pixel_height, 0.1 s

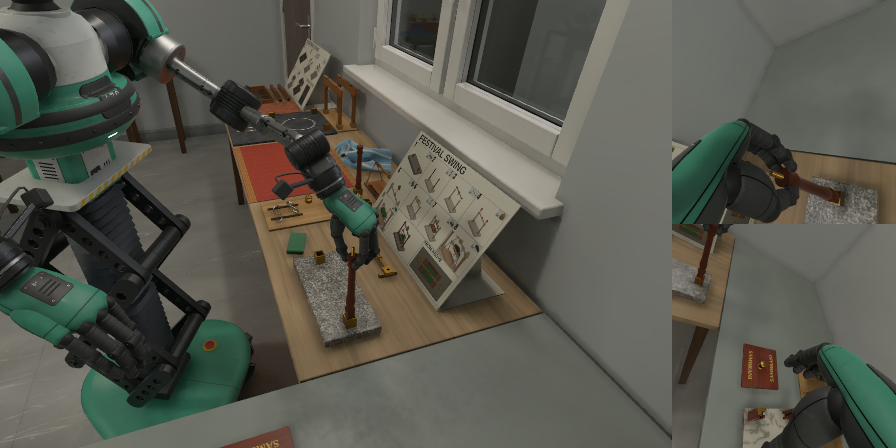R -305 439 335, 0 100 0, 99 0 -15, 96, tips 15 -12 123, 21 106 124, 4 106 125, -13 107 122, -28 104 102. L 37 491 581, 1 100 0, -85 1 52, 12, tips 14 -32 124, 24 -59 125, 6 -60 125, -10 -43 56, -22 -42 51. Base. Camera 697, 1 58 82, 100 -1 0

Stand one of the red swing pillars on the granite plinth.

R100346258 L351260200500500500488t502480493i498510497m500510496r500500500l500500500 B500500500
